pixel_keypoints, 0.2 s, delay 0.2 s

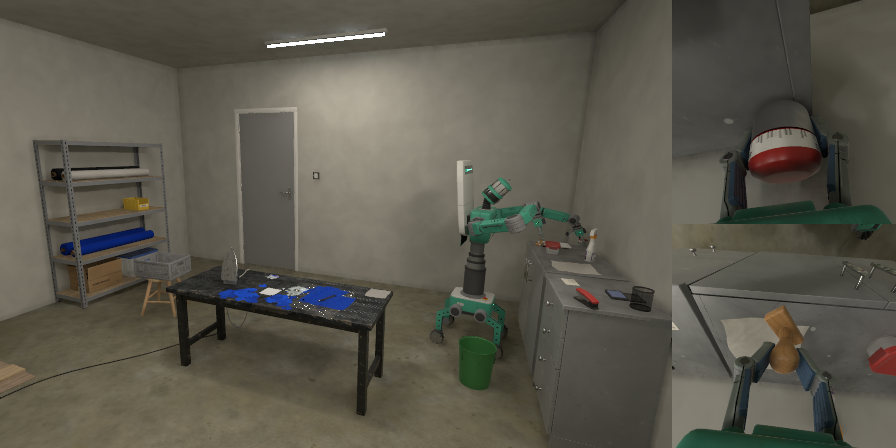R 1398 91 2467, 28 96 1, 50 -15 85, 26. L 1997 165 2933, 38 92 2, 37 -17 91, 60. Base. Camera 1512, 1 -98 -19

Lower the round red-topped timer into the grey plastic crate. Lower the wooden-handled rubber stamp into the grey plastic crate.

R699493500704518504704518496 L739505500744525496745528503 B500500500
